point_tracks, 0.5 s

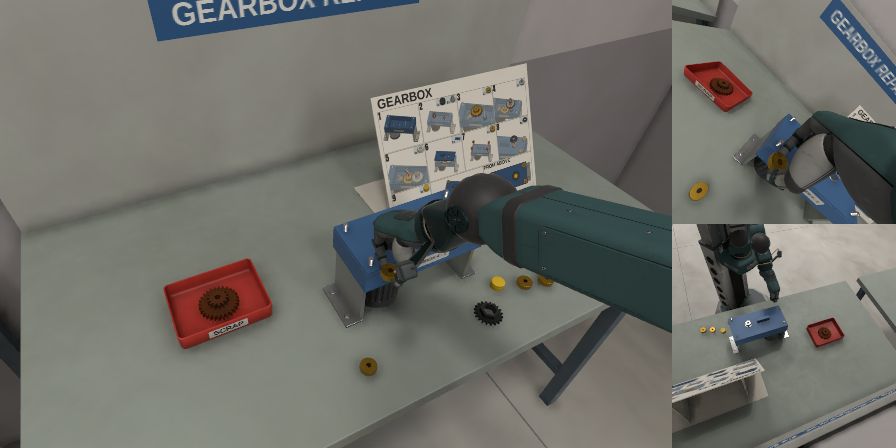R 83 70 679, -3 73 69, -48 -61 63, 14, tips 15 26 124, 15 66 126, 7 45 63. Base. Camera 699, 3 -73 -69
0: (399.2, 209.9, 0.597)
1: (395.5, 276.3, 0.669)
2: (383.2, 261.3, 0.690)
3: (0.015, 0.026, 0.124)
4: (0.015, 0.066, 0.126)
5: (0.007, 0.045, 0.063)
base: (0.000, 0.000, 0.000)

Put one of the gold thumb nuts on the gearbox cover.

0: (379.7, 184.9, 0.619)
1: (375.7, 248.8, 0.696)
2: (368.9, 240.7, 0.708)
3: (0.015, 0.036, 0.123)
4: (0.016, 0.058, 0.123)
